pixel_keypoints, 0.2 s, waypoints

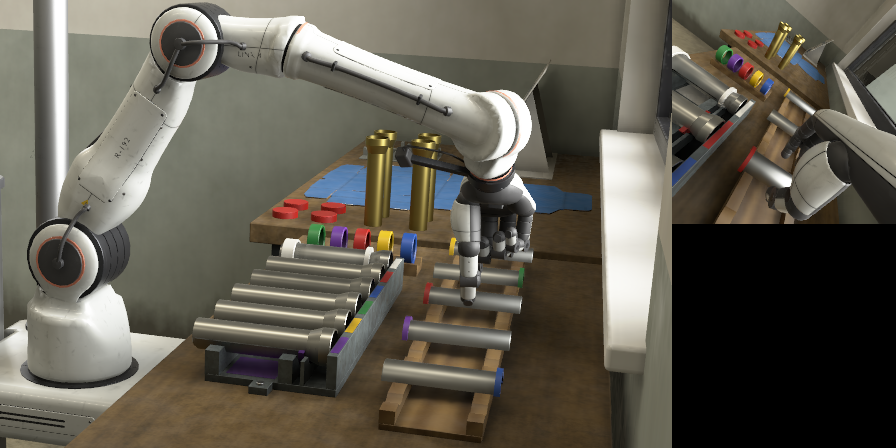R 198 86 1637, -4 96 26, 23 -24 94, 34, tips 21 28 177, 21 106 178, 9 61 105, -14 57 93, -30 56 84. Camera 495, 5 -97 -23

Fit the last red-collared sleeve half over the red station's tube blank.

R638478500630603501634588499t500500500i500500500m500500500r500500500l500501500
